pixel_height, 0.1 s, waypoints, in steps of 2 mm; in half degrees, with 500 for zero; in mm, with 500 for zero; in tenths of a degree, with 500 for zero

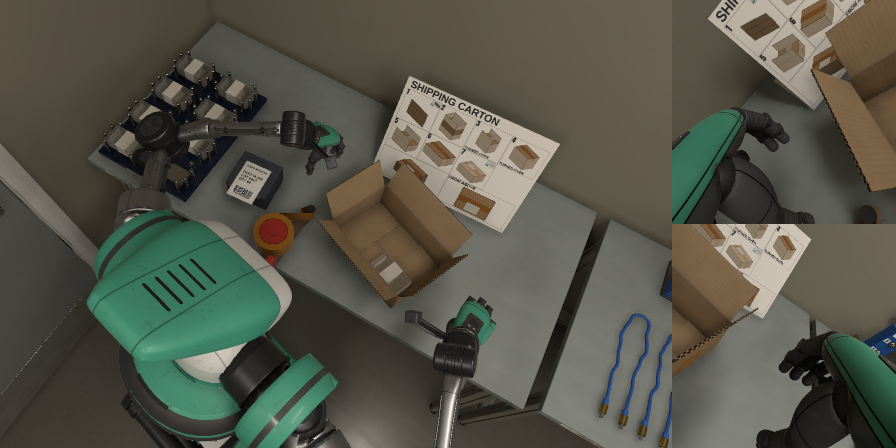R 348 1063 266, 9 99 11, 62 -14 77, 62, tips 15 8 125, 21 86 125, 4 86 126, -13 86 122, -27 88 109. L 54 1091 673, -6 100 -6, -71 -8 -70, 75, tips 15 -2 124, 24 -92 125, 6 -91 126, -10 -41 66, -21 -39 60. Base. Camera 2122, 7 91 42, 100 -8 0

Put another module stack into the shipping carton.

R457321530499499500501t500500500i500500500m500499500r500500500l500499500 L295150511500497501499t500500500i500500500m500500500r500500500l500500499 B500500500
